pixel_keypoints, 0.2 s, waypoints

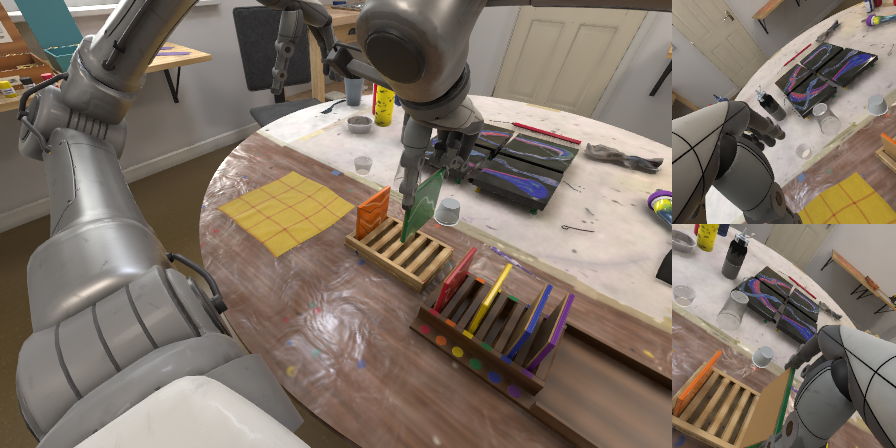R 127 -58 431, 0 75 66, 71 -46 53, 58, tips 10 1 134, 17 103 137, 7 48 68, -11 47 60. L -45 -244 517, 0 76 65, -74 43 -51, 104, tips 9 10 133, 25 -112 135, 7 -113 135, -11 -113 131. Base. Head 48 40. Camera 414, 0 -76 -65

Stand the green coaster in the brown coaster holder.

R628296431590450450615423436t500519500i500485502m500500500r500500500 L468152500
